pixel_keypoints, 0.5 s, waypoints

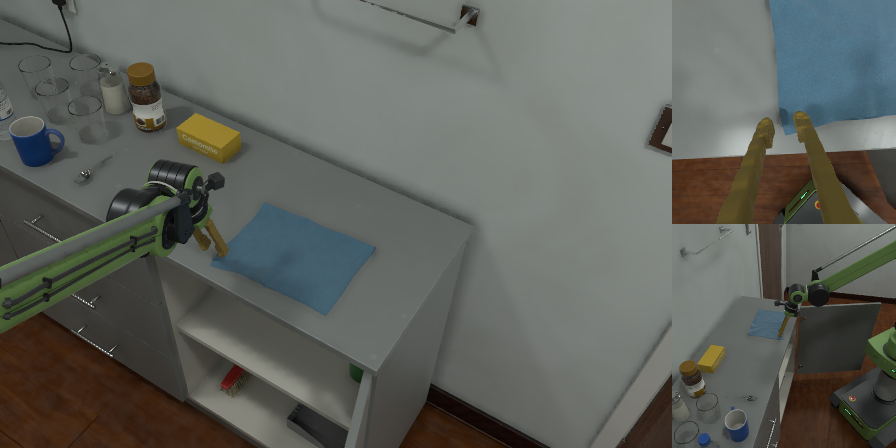R -253 45 1394, 10 45 89, 91 33 -26, 25. Camera 1893, 3 -69 -72

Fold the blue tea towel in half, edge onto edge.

R367523507373549508395560508
